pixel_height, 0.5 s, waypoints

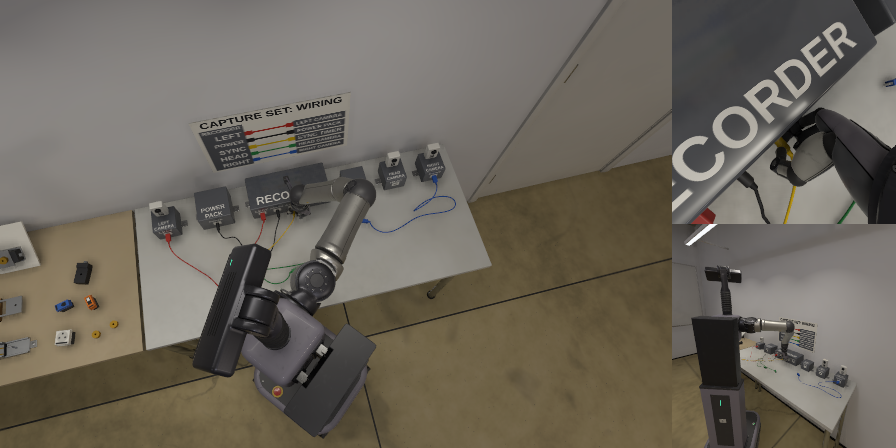R -143 1483 641, -63 77 -10, 74 64 23, 0, tips 12 30 90, 15 48 91, 6 37 53, -9 36 47. Base. Camera 1514, 1 93 38, 100 -1 0

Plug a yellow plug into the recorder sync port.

R290211033501499501501t505516490i504484489m500500500r500500500 B500500500
